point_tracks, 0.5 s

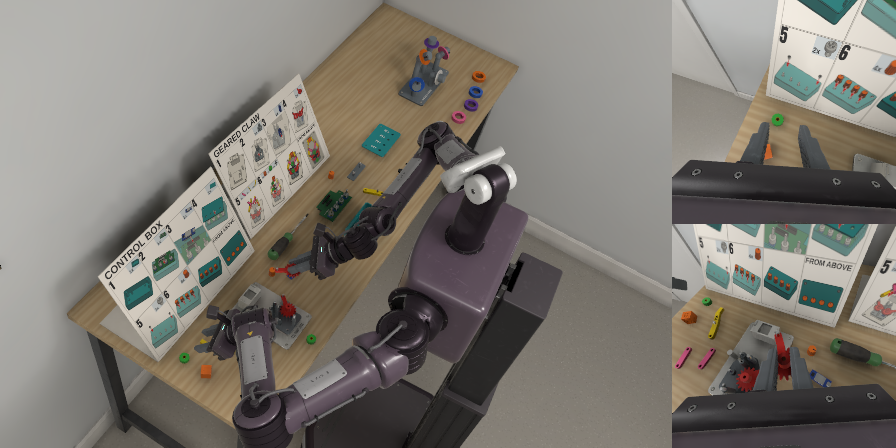R -110 110 1839, -82 31 48, 7 -79 61, 14. L -320 282 1705, -71 26 65, 28 -74 61, 36. Base. Camera 1674, 13 -60 -79
0: (330.5, 251.8, 1.781)
1: (292.2, 270.5, 1.828)
2: (293.6, 259.6, 1.849)
10: (233.5, 331.4, 1.627)
11: (207.5, 329.9, 1.722)
12: (198.3, 349.4, 1.688)
base: (0.000, 0.000, 0.000)

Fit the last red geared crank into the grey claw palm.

0: (319.4, 289.6, 1.743)
1: (281.0, 306.6, 1.793)
2: (281.5, 299.8, 1.805)
10: (233.3, 331.7, 1.626)
11: (207.3, 330.2, 1.722)
12: (198.1, 349.7, 1.687)
